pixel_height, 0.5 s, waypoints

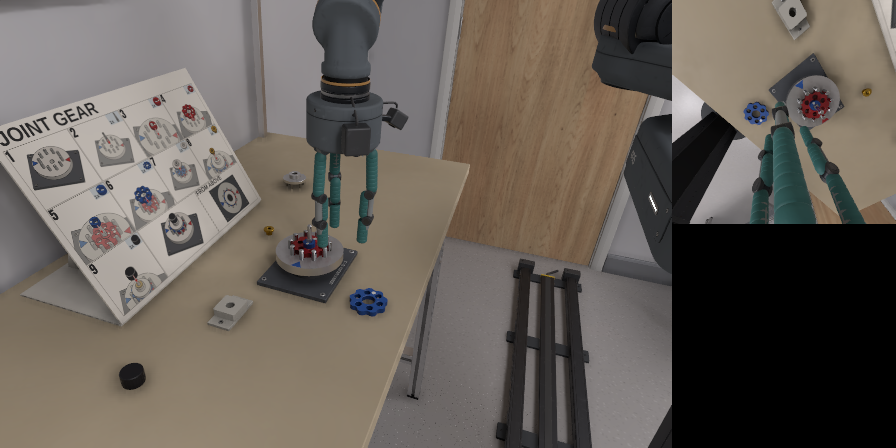R 14 358 608, -1 100 0, -96 0 29, 53. Base. Camera 464, 1 50 87, 100 -2 0

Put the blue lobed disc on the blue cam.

R368279044500506499525 B500500500
